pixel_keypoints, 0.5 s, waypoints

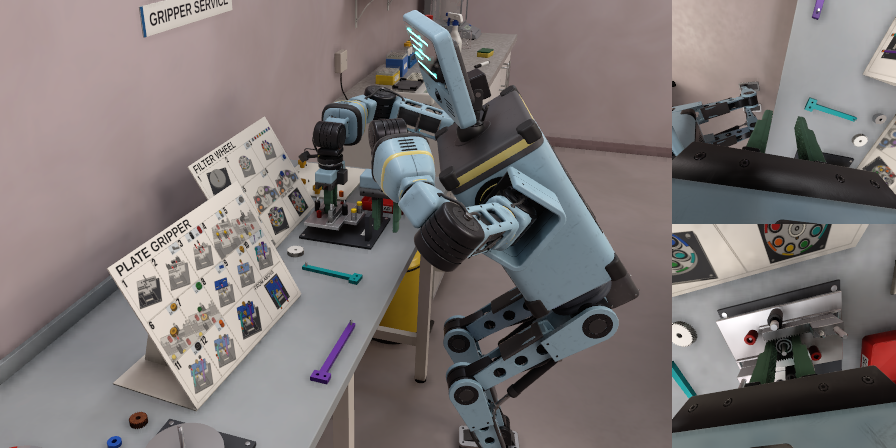R -14 -47 1827, 1 90 44, 34 -42 84, 22. L 113 2 1476, 2 90 44, -94 -13 31, 32. Base. Camera 828, -1 -90 -44

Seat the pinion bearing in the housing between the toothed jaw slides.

R493415501492477506496473496
